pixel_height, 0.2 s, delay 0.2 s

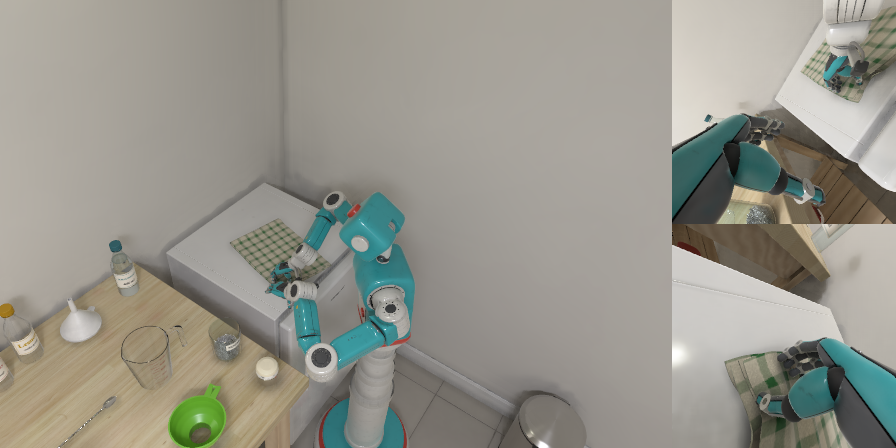R -118 1309 1179, -2 100 1, -99 -3 11, 35, tips 10 9 82, 14 53 82, 2 54 82, -9 52 81, -18 53 73. L -101 1179 1000, -14 98 14, 70 20 -69, 63, tips 10 7 81, 14 -69 82, 3 -70 83, -8 -70 80, -18 -69 67. Camera 1322, 4 66 75, 100 -5 0

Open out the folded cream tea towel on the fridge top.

R281281012500500500480t501514499i499492500m500495500r500496500l500495499 L280297143t501500500i500500500m500500500l500500500
